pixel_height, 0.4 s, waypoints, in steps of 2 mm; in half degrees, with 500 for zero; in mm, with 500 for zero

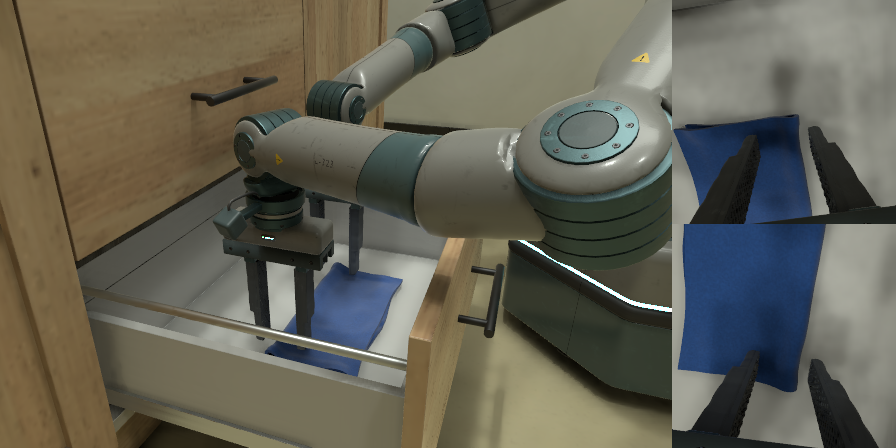R 1 419 760, 0 100 0, -94 0 35, 49. L -70 420 570, 0 100 0, -94 0 35, 49. Camera 558, 0 42 91, 100 0 0

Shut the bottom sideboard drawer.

R369175143 L319239143500500500500
